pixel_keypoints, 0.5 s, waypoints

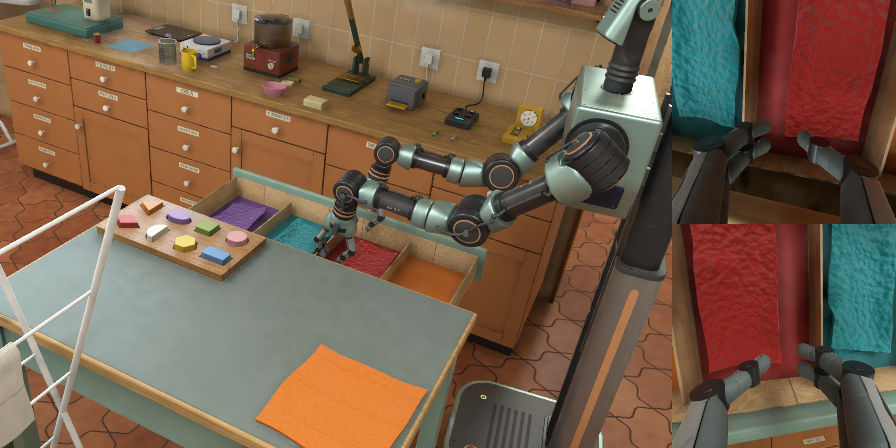R 75 -4 1995, -29 86 42, -87 -43 26, 28, tips 0 -23 146, 12 22 147, -12 22 147. L -9 83 1843, -19 74 64, 88 42 -22, 28, tips 0 23 145, 12 -22 147, -12 -22 146. Base. Camera 1811, 9 -85 -52

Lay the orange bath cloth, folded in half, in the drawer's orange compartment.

R527399469528459477513451476t500500500i500500500m500500500 L503443478509507470489498471t500501500i500499500m500499501 B500500500
